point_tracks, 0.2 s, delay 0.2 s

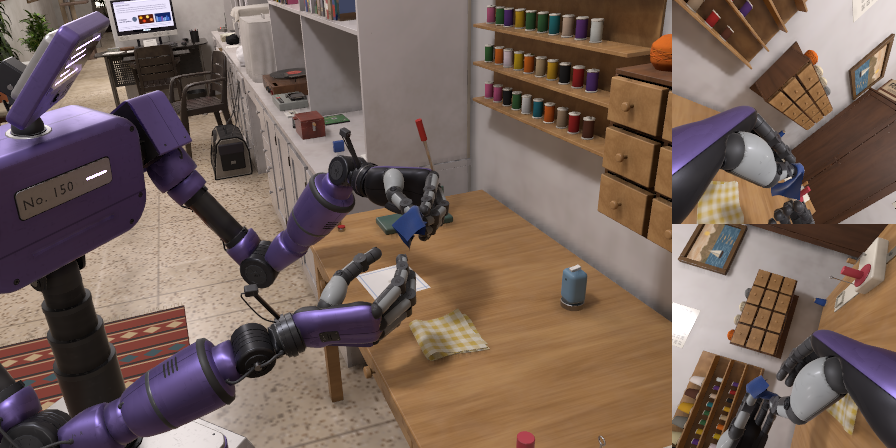R 109 81 1280, 53 -67 52, 83 28 -48, 38, tips 26 50 218, 37 114 219, 7 114 219, -22 115 212, -49 119 191. L 187 -27 1330, 2 50 -87, -100 8 3, 0, tips 24 -71 218, 37 -91 221, 6 -89 219, -22 -88 213, -48 -92 191. Camera 860, -9 -90 -42
0: (357.3, 302.2, 1.217)
1: (373.9, 256.6, 1.294)
2: (397.7, 265.1, 1.266)
3: (0.026, 0.050, 0.218)
4: (0.037, 0.114, 0.219)
5: (0.007, 0.114, 0.219)
6: (-0.022, 0.115, 0.212)
7: (-0.049, 0.119, 0.191)
10: (412.0, 186.8, 1.433)
11: (414.3, 211.3, 1.330)
12: (423.3, 210.6, 1.329)
13: (0.024, -0.071, 0.218)
14: (0.037, -0.091, 0.221)
15: (0.006, -0.089, 0.219)
16: (-0.022, -0.088, 0.213)
17: (-0.048, -0.092, 0.191)

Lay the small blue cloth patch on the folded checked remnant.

0: (369.8, 296.9, 1.253)
1: (384.4, 249.9, 1.322)
2: (407.9, 258.2, 1.295)
3: (0.027, 0.050, 0.217)
6: (-0.022, 0.116, 0.212)
10: (412.0, 186.9, 1.433)
11: (414.2, 211.3, 1.330)
12: (423.2, 210.6, 1.329)
13: (0.029, -0.099, 0.207)
14: (0.035, -0.073, 0.214)
15: (0.008, -0.083, 0.216)
